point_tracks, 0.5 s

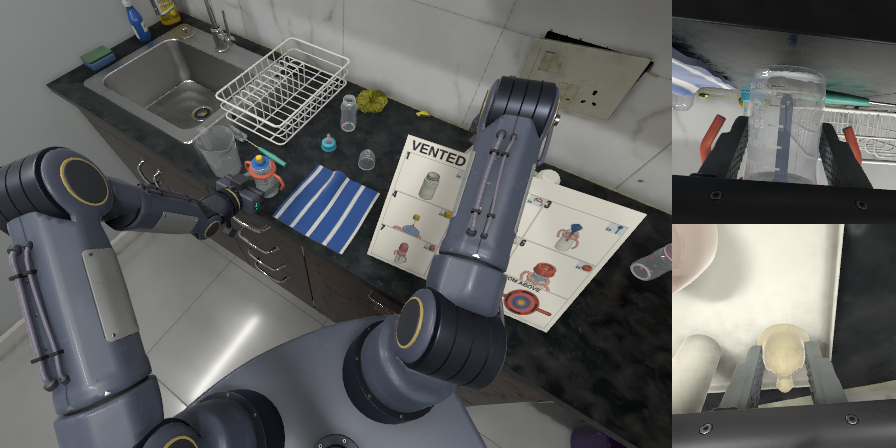R 433 -213 935, 17 35 92, -72 -60 36, 33. L -187 -119 847, 47 -49 73, -86 -44 26, 56. Base. Head -23 59. Camera 716, 0 -51 -86
0: (495.4, 123.7, 0.825)
1: (491.5, 154.6, 0.926)
2: (475.2, 145.2, 0.945)
10: (232.3, 197.5, 0.760)
11: (253.0, 172.1, 0.857)
12: (276.1, 183.6, 0.837)
base: (0.000, 0.000, 0.000)
head: (-0.398, 1.029)

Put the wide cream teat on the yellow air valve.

0: (499.6, 111.5, 0.793)
1: (494.4, 144.3, 0.895)
2: (479.0, 135.8, 0.912)
10: (232.7, 197.8, 0.760)
11: (254.8, 173.3, 0.857)
12: (274.9, 183.3, 0.840)
head: (-0.396, 1.028)
